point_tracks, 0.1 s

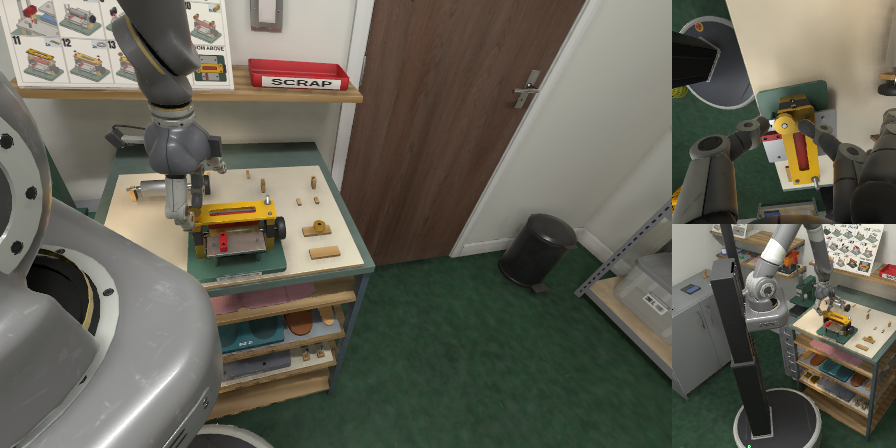R -268 -28 610, -14 74 66, -6 -67 74, 38, tips 0 -32 176, 30 125 157, 0 29 178, -30 124 157. Base. Camera 1374, 13 -74 -66
0: (179.8, 150.9, 0.531)
1: (186.7, 218.2, 0.589)
2: (195.1, 198.3, 0.632)
3: (0.000, -0.032, 0.176)
4: (0.030, 0.125, 0.157)
5: (0.000, 0.029, 0.178)
6: (-0.030, 0.124, 0.157)
base: (0.000, 0.000, 0.000)

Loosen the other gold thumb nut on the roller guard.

0: (179.6, 151.9, 0.531)
1: (180.1, 217.4, 0.590)
2: (202.1, 200.3, 0.631)
6: (-0.030, 0.124, 0.158)
